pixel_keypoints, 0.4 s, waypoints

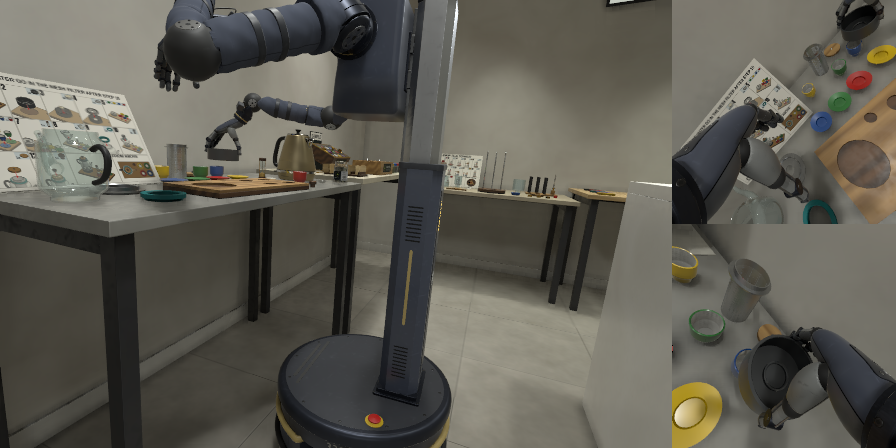R -442 -286 1455, -8 98 19, -100 -9 3, 96, tips 16 -14 121, 21 115 119, 4 114 121, -13 111 120, -28 106 101. L -388 -354 941, -6 98 19, 77 17 -62, 96, tips 15 12 123, 21 -106 124, 4 -106 125, -13 -107 122, -28 -104 102. Base. Camera 931, 7 -98 -19

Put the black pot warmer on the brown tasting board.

R387339438402391440371387438t496523503i499480506m501489502r501493502l500501499 L348217500 B500500500
